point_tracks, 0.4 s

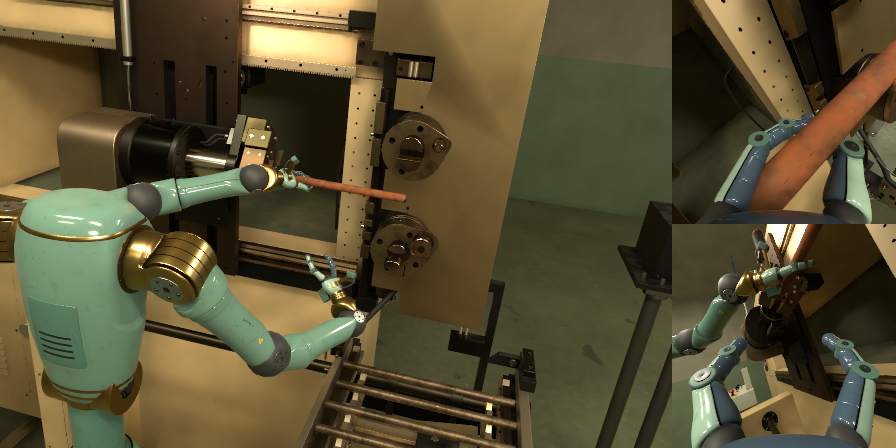R -43 79 1332, -45 -84 31, 56 0 83, 60, tips 0 -36 96, 0 36 96. L -64 -115 1413, 72 -7 69, 49 75 -44, 0, tips 0 19 96, 0 15 88. Camera 1754, 8 -92 -38
0: (340.0, 301.3, 1.295)
1: (306.5, 257.3, 1.299)
2: (326.5, 255.7, 1.366)
3: (0.000, -0.036, 0.096)
4: (0.000, 0.036, 0.096)
10: (270.8, 177.6, 1.330)
11: (311.2, 179.9, 1.409)
12: (307.4, 174.2, 1.417)
13: (0.000, 0.019, 0.096)
14: (0.000, 0.015, 0.088)

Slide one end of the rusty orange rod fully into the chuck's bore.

0: (339.9, 301.2, 1.295)
1: (306.5, 257.2, 1.299)
2: (326.4, 255.7, 1.365)
3: (0.000, -0.035, 0.096)
10: (271.3, 176.6, 1.331)
11: (311.7, 179.0, 1.409)
12: (307.9, 173.3, 1.418)
13: (0.000, -0.010, 0.079)
14: (0.000, 0.035, 0.064)
